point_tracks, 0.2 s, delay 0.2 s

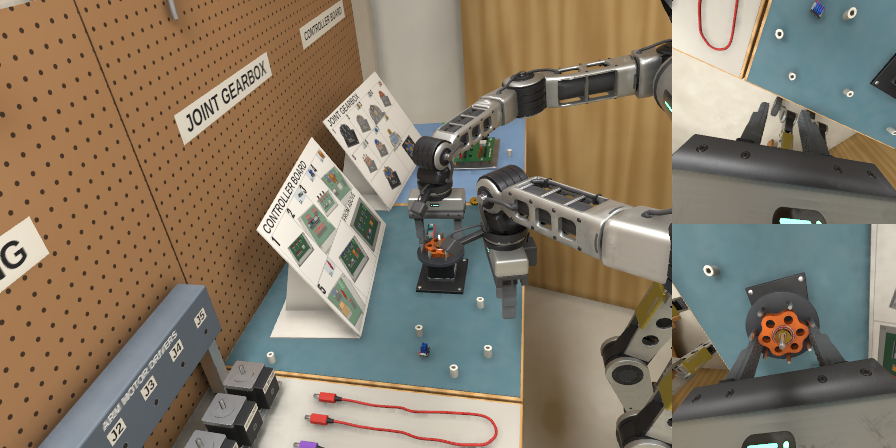R 223 39 1136, 17 85 51, -94 -1 34, 65. L 279 127 876, 18 85 50, 7 -52 85, 42. Base. Camera 728, -18 -85 -50
0: (434.9, 192.4, 1.076)
1: (459.6, 241.9, 1.122)
2: (419.6, 241.0, 1.151)
10: (503.4, 239.5, 0.815)
11: (501.1, 288.3, 0.902)
12: (508.5, 312.4, 0.849)
base: (0.000, 0.000, 0.000)

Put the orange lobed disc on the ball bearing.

0: (435.0, 192.8, 1.076)
1: (463.3, 242.4, 1.120)
2: (416.2, 241.3, 1.154)
10: (503.4, 239.5, 0.815)
11: (501.0, 288.3, 0.902)
12: (508.4, 312.4, 0.849)
